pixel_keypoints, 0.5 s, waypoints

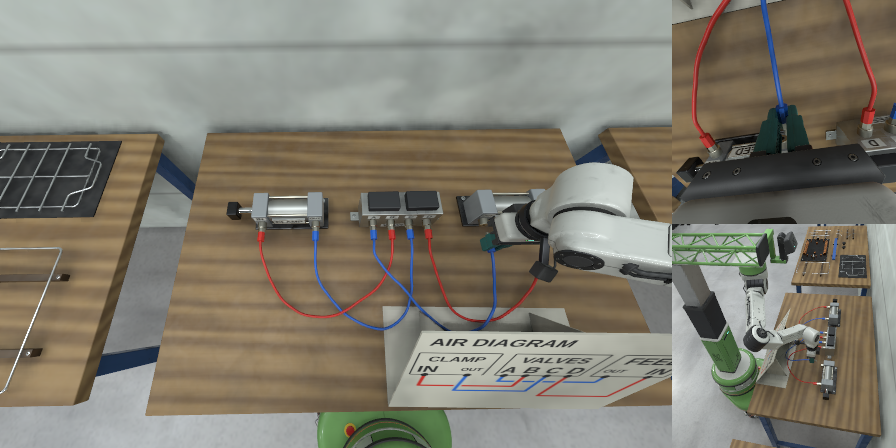R 348 44 543, 0 36 93, -100 1 -1, 14. Base. Head 0 69. Camera 1456, 0 -36 -93

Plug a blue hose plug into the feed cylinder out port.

R692499533658527526649527526 B500500500
